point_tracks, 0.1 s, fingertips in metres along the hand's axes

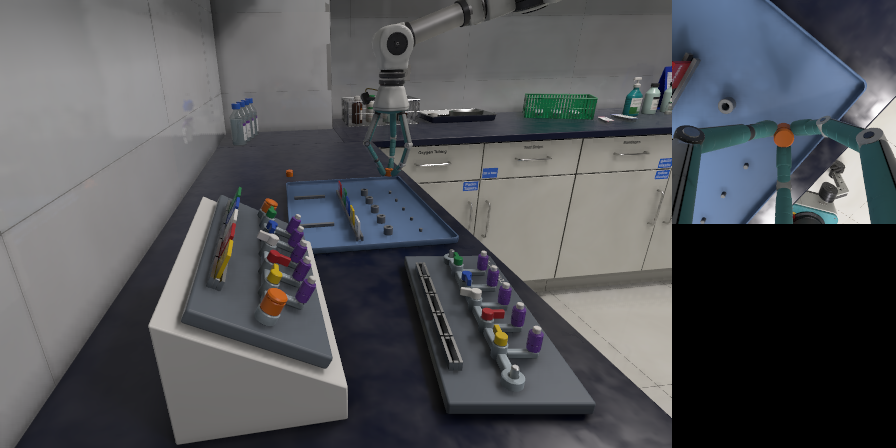R 132 -133 1025, 2 92 38, 97 -11 22, 14, tips 0 -14 199, 12 7 199, -12 7 199. Base. Camera 326, -2 -92 -38
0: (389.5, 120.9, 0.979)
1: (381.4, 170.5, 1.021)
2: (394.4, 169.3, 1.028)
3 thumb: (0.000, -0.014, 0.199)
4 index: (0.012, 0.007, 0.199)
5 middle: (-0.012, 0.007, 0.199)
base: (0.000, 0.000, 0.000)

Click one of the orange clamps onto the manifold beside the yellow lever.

0: (396.3, 116.8, 0.904)
1: (390.2, 170.3, 0.947)
2: (398.2, 169.4, 0.953)
3 thumb: (0.000, -0.005, 0.196)
4 index: (-0.001, -0.001, 0.195)
5 middle: (0.001, 0.000, 0.195)
